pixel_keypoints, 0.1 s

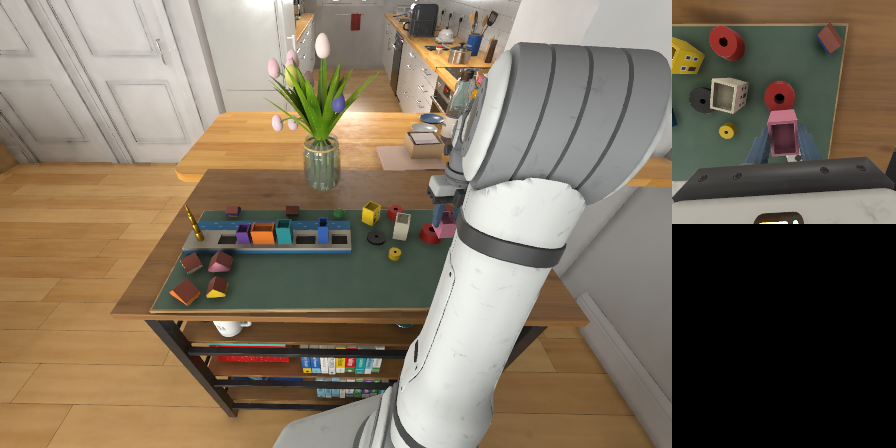R 267 -7 689, 1 74 67, 100 -7 6, 35. Base. Head -15 42. Camera 553, 0 -74 -67

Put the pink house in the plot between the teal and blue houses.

R594422486575490480591484493 B500500500
